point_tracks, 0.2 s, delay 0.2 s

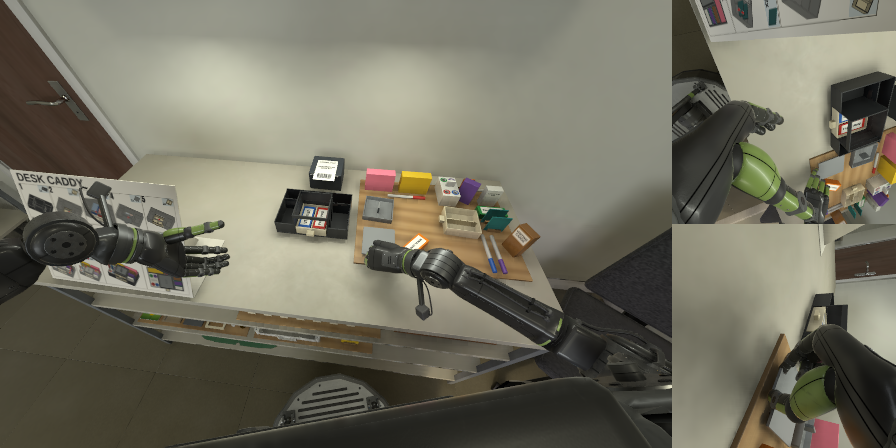R 123 100 690, 8 2 100, -99 -9 8, 12, tips 15 28 124, 15 66 125, 6 44 70, -10 40 62, -21 39 56. L -245 35 507, 88 -16 44, 29 -56 -78, 96, tips 15 12 123, 21 -106 124, 4 -106 125, -13 -107 122, -28 -104 102. Base. Head -8 50. Camera 617, 0 -64 -77
0: (382.7, 263.9, 0.571)
1: (383.2, 258.3, 0.689)
2: (372.1, 257.2, 0.692)
3: (0.015, 0.028, 0.124)
4: (0.015, 0.066, 0.125)
5: (0.006, 0.044, 0.070)
6: (-0.010, 0.040, 0.062)
7: (-0.021, 0.039, 0.056)
10: (150.3, 251.3, 0.454)
11: (216.9, 224.2, 0.462)
12: (221.6, 252.0, 0.552)
13: (0.015, 0.012, 0.123)
14: (0.021, -0.106, 0.124)
15: (0.004, -0.106, 0.125)
16: (-0.013, -0.107, 0.122)
17: (-0.028, -0.104, 0.102)
base: (0.000, 0.000, 0.000)
head: (-0.139, 0.874)

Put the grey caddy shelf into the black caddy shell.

0: (384.1, 258.8, 0.555)
1: (382.3, 253.7, 0.673)
2: (375.1, 253.0, 0.675)
3: (0.019, 0.063, 0.109)
4: (0.022, 0.032, 0.109)
5: (0.006, 0.044, 0.066)
6: (-0.010, 0.040, 0.058)
7: (-0.021, 0.040, 0.053)
10: (150.2, 251.3, 0.453)
11: (217.0, 224.2, 0.462)
12: (221.6, 252.0, 0.552)
head: (-0.138, 0.872)
